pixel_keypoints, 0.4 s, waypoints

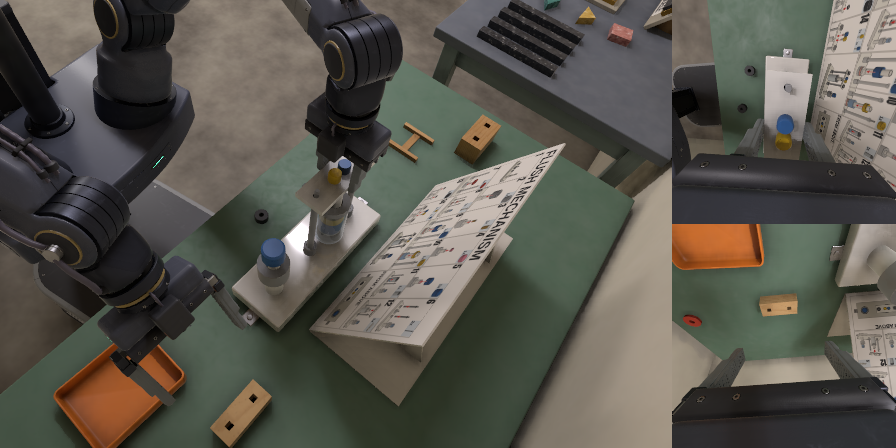R -167 164 553, 35 74 57, 62 -64 46, 110. L 5 -79 683, -11 50 86, 77 59 -24, 52. Base. Camera 758, 11 -51 -86

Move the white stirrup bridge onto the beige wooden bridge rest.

R310600500 L517305451521413460488378457 B500500500
